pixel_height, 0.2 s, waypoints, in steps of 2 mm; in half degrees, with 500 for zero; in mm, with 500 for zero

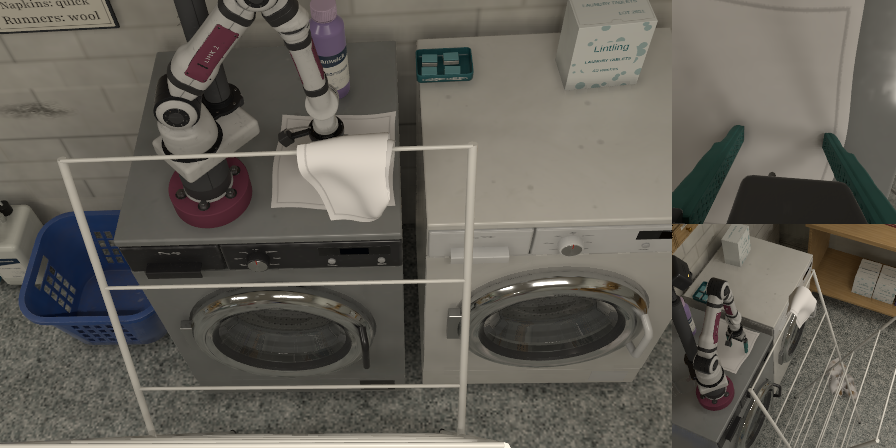R -110 1243 967, 0 100 0, -5 0 -100, 78. Camera 2106, -7 82 57, 100 8 0

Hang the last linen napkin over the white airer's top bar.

R333181431500500500463
